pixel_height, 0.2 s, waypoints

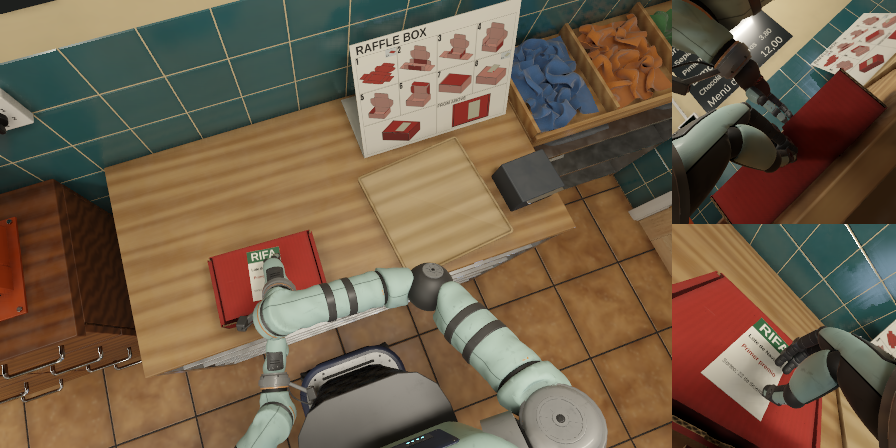R -128 914 161, -1 100 3, -19 -3 98, 26, tips 13 20 104, 18 59 105, 3 58 105. L -122 961 68, -6 64 76, 5 76 -64, 0, tips 11 -36 104, 16 -41 105, 3 -40 104. Base. Camera 1010, 0 95 30, 100 -1 0

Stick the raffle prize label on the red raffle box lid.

R276277086499500500501t500500500i500499500m500500500 L279320048t505482492i501512494m501504498 B500500500
